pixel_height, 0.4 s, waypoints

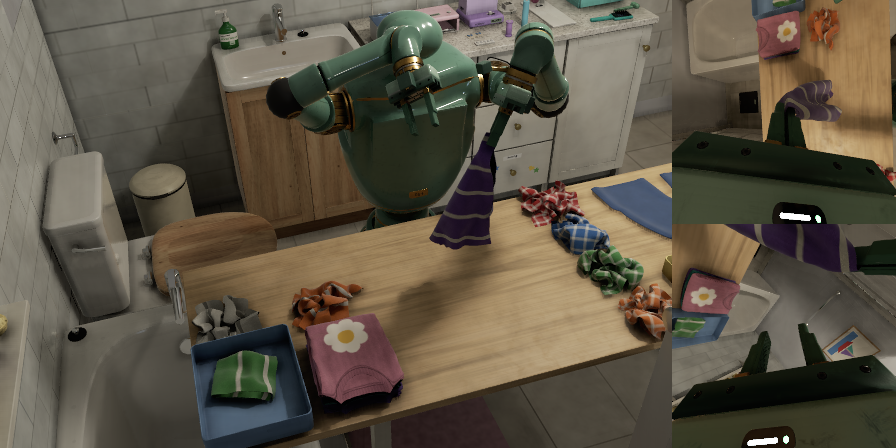R 136 769 1311, 16 55 -82, 85 -50 -17, 40. L 277 791 1269, -41 84 -35, 1 38 92, 2. Base. Camera 1243, -4 62 79, 100 7 0

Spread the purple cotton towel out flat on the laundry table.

R419141430520506474500 L500136457477510474501 B500500500
